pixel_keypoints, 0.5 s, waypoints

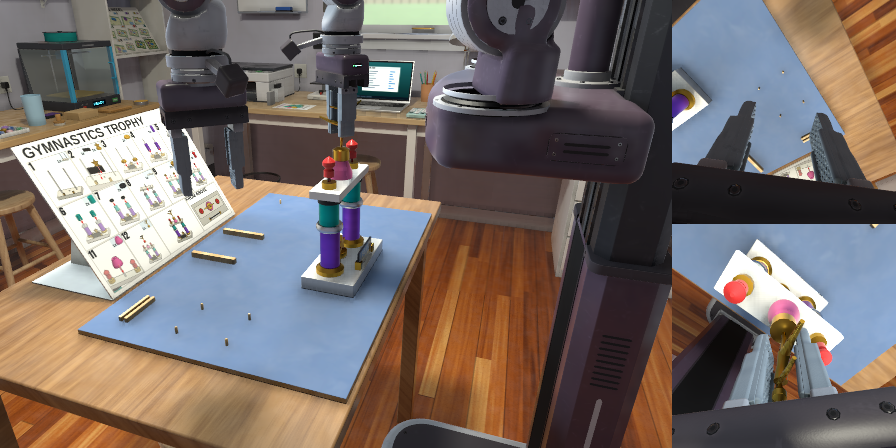R 9 -168 846, 0 91 40, -50 -35 79, 23. L -157 -55 612, 0 92 40, -90 17 -39, 53. Base. Camera 471, 0 -92 -40

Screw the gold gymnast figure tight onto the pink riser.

R504247499508357511501354488 L365287500346439500404427500 B500500500
